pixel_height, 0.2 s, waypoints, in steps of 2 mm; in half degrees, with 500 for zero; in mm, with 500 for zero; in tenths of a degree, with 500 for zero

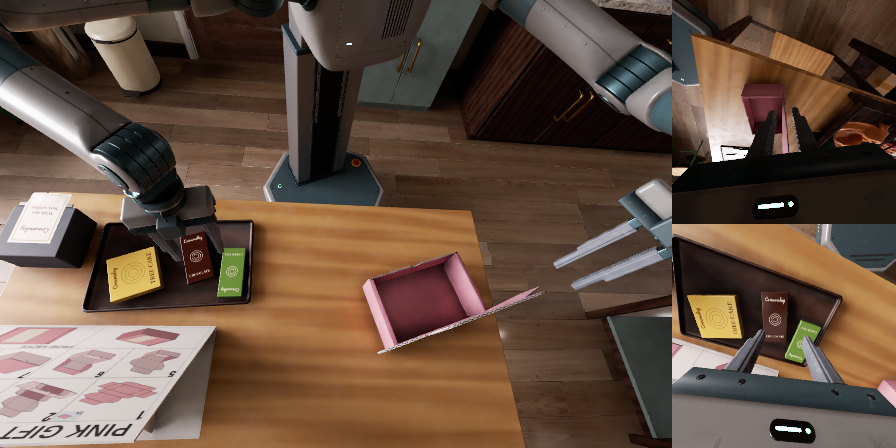R -217 600 220, 3 99 -11, 97 0 24, 70. L 448 448 149, -37 90 -21, 48 0 -88, 30. Base. Camera 1482, 10 90 44, 99 -11 0

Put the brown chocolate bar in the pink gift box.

R192249432501491501500 L571271517 B500500500
